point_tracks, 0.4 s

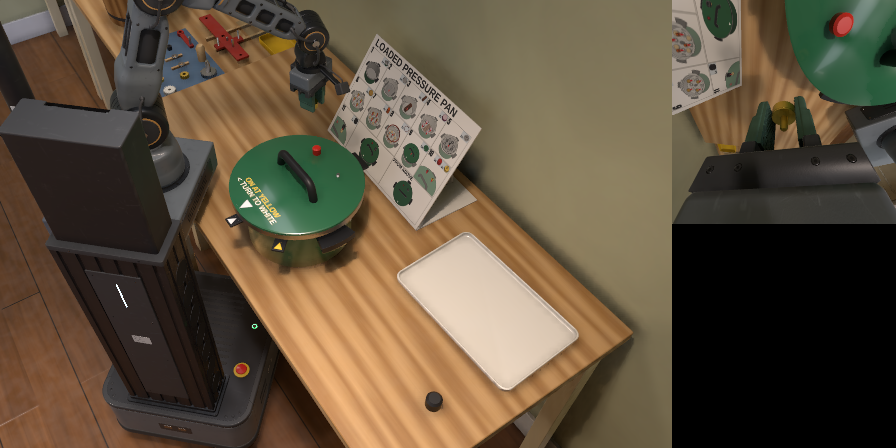R -56 -290 1547, 0 63 77, -57 64 -52, 27. Base. Camera 1254, 0 -64 -77
0: (309.8, 57.6, 1.455)
1: (317.1, 94.6, 1.560)
2: (305.4, 105.2, 1.535)
base: (0.000, 0.000, 0.000)

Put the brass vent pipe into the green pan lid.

0: (327.4, 91.8, 1.389)
1: (330.1, 131.1, 1.488)
2: (326.2, 136.6, 1.476)
